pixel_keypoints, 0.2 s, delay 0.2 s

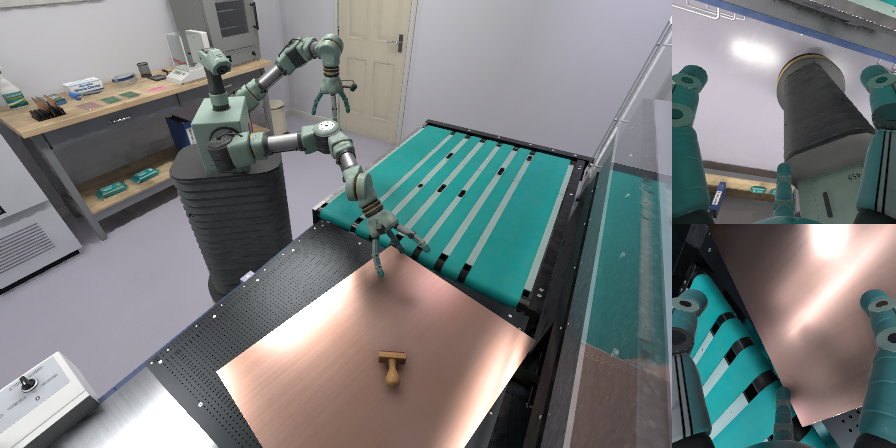R 192 95 918, 53 85 5, -64 36 68, 142, tips 0 -82 146, 71 41 146, -71 40 147. L -15 -443 1281, 1 77 64, 15 63 -76, 142, tips 0 82 147, 71 -41 147, -71 -41 147. Camera 717, -1 -77 -64

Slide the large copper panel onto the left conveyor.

R520496502564533510522559502t500500500i500500500m505507500 L495289501498347501493325501
